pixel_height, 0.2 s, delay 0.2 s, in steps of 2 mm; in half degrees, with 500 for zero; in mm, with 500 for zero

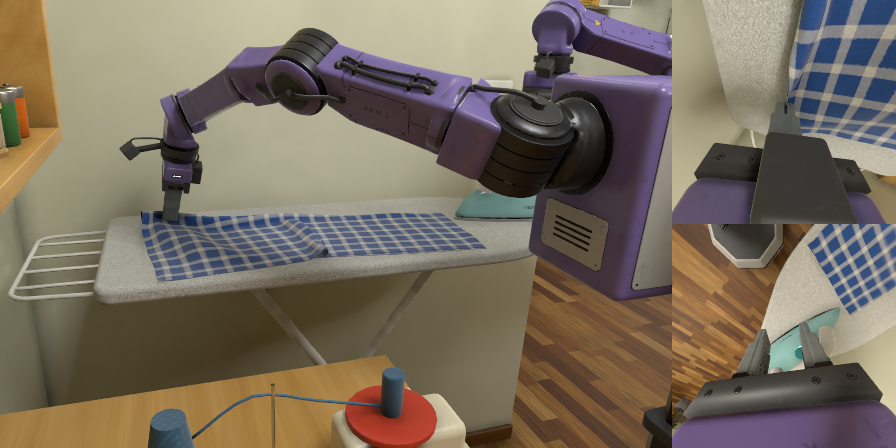R 405 173 1059, 0 100 0, -95 0 30, 42. L -317 338 1025, -23 95 18, 27 24 -93, 2. Camera 1256, 1 32 95, 100 -3 0

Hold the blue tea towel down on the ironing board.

R541136541 L169212458502501503498
